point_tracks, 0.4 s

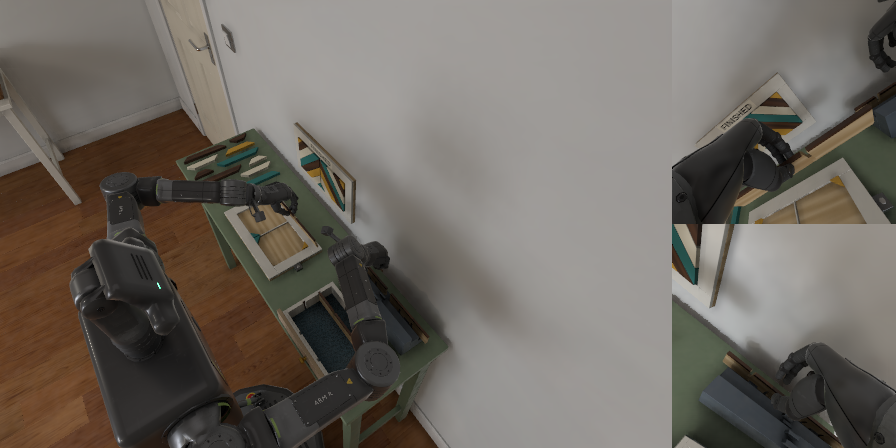R 102 127 1230, 4 61 79, 77 -53 36, 20, tips 15 29 125, 23 64 126, 6 64 125, -10 40 66, -21 39 60. L -147 -42 1294, 23 49 84, -79 60 -13, 3, tips 15 -38 124, 23 -55 125, 6 -56 125, -9 -41 60, -21 -40 55. Base. Camera 1185, -2 -62 -78
0: (370.2, 242.4, 1.135)
1: (364.0, 268.9, 1.223)
2: (373.9, 261.4, 1.237)
3: (0.015, 0.029, 0.125)
4: (0.023, 0.064, 0.126)
5: (0.006, 0.064, 0.125)
6: (-0.010, 0.040, 0.066)
7: (-0.021, 0.039, 0.060)
10: (275.4, 188.5, 1.193)
11: (285.7, 211.9, 1.293)
12: (291.5, 207.7, 1.296)
13: (0.015, -0.038, 0.124)
14: (0.023, -0.055, 0.125)
15: (0.006, -0.056, 0.125)
16: (-0.009, -0.041, 0.060)
17: (-0.021, -0.040, 0.055)
base: (0.000, 0.000, 0.000)

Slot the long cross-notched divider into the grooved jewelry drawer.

0: (369.9, 240.2, 1.179)
1: (363.8, 265.8, 1.268)
2: (374.2, 259.3, 1.280)
7: (-0.021, 0.039, 0.059)
10: (274.5, 188.1, 1.193)
11: (285.4, 211.3, 1.293)
12: (290.5, 207.5, 1.296)
13: (0.015, -0.043, 0.123)
14: (0.023, -0.053, 0.124)
15: (0.006, -0.053, 0.124)
16: (-0.010, -0.041, 0.060)
